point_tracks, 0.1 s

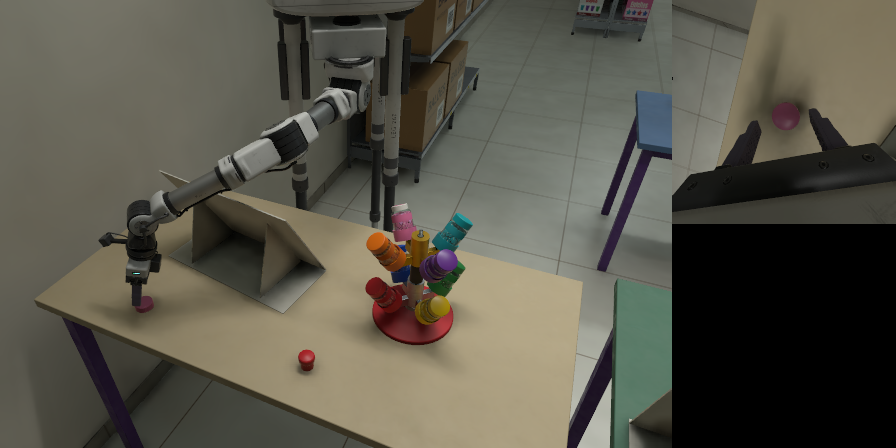R -490 166 1254, -24 80 55, -11 -58 80, 68. Base. Camera 926, -2 -81 -59
0: (140.3, 252.4, 1.188)
1: (135.2, 301.8, 1.219)
2: (142.4, 277.5, 1.289)
base: (0.000, 0.000, 0.000)

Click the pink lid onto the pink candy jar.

0: (140.1, 253.0, 1.189)
1: (135.1, 302.3, 1.220)
2: (142.3, 278.0, 1.290)
